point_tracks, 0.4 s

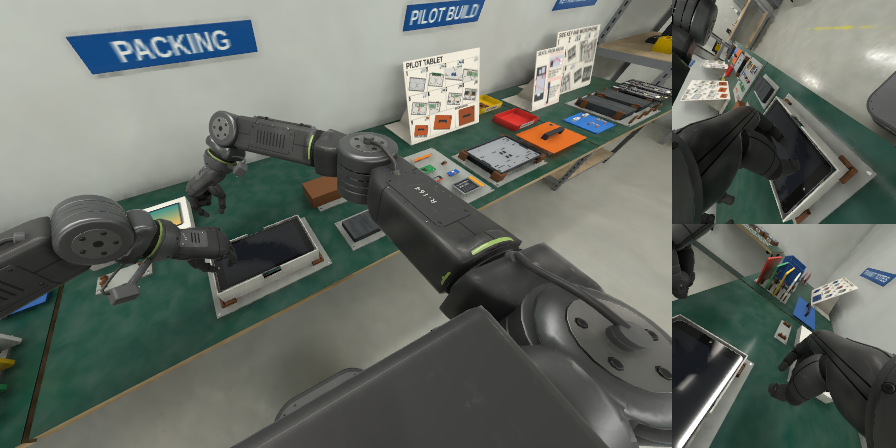R -299 -30 545, -3 73 69, -91 26 -31, 11, tips 13 23 104, 13 55 105, 5 37 62, -9 34 55, -18 33 50. L -231 84 451, -12 54 83, -91 27 -31, 10, tips 13 -23 105, 13 -55 106, 5 -36 63, -8 -34 55, -18 -33 50. Base. Camera 526, 0 -64 -77
0: (191.8, 166.4, 0.463)
1: (218.9, 209.2, 0.550)
2: (205.3, 212.3, 0.541)
3: (0.013, 0.023, 0.104)
4: (0.013, 0.055, 0.105)
5: (0.005, 0.037, 0.062)
6: (-0.009, 0.034, 0.055)
7: (-0.018, 0.033, 0.050)
10: (197.2, 235.5, 0.351)
11: (212.3, 267.2, 0.446)
12: (228.4, 262.2, 0.456)
13: (0.013, -0.023, 0.105)
14: (0.013, -0.055, 0.106)
15: (0.005, -0.036, 0.063)
16: (-0.008, -0.034, 0.055)
17: (-0.018, -0.033, 0.050)
base: (0.000, 0.000, 0.000)

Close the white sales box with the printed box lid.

0: (190.7, 166.7, 0.463)
1: (218.1, 209.4, 0.550)
2: (204.5, 212.5, 0.541)
3: (0.013, 0.024, 0.104)
10: (195.8, 235.8, 0.351)
11: (211.2, 267.5, 0.446)
12: (227.5, 262.4, 0.456)
13: (0.013, -0.024, 0.105)
14: (0.012, -0.055, 0.106)
15: (0.005, -0.036, 0.062)
17: (-0.018, -0.032, 0.050)
base: (0.027, 0.108, -0.057)
